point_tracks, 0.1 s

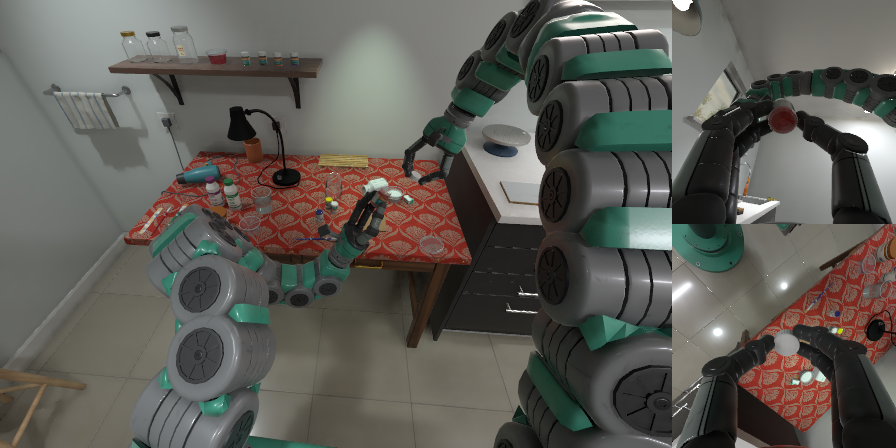R 200 -120 712, -36 66 66, -73 -64 25, 19, tips 0 -18 145, 12 17 146, -12 20 147. L 91 -43 616, 48 -73 -49, 8 59 -80, 18, tips 0 18 145, 12 -18 147, -12 -16 147. Camera 738, 0 -74 -67
0: (446.2, 131.5, 0.633)
1: (422.9, 178.8, 0.707)
2: (410.0, 169.3, 0.717)
3: (0.000, -0.018, 0.145)
4: (0.012, 0.017, 0.146)
5: (-0.012, 0.020, 0.147)
10: (349.0, 242.0, 0.674)
11: (379.5, 207.7, 0.601)
12: (375.9, 198.0, 0.631)
13: (0.000, 0.018, 0.145)
14: (0.012, -0.018, 0.147)
15: (-0.012, -0.016, 0.147)

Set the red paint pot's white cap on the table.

0: (439.6, 145.7, 0.671)
1: (417.7, 187.1, 0.751)
2: (410.8, 181.1, 0.760)
3: (0.000, -0.003, 0.140)
4: (0.012, 0.010, 0.144)
5: (-0.012, 0.004, 0.141)
10: (343.9, 236.3, 0.676)
11: (373.0, 199.4, 0.608)
12: (370.8, 193.7, 0.627)
13: (0.000, 0.004, 0.139)
14: (0.012, -0.004, 0.142)
15: (-0.012, -0.006, 0.143)
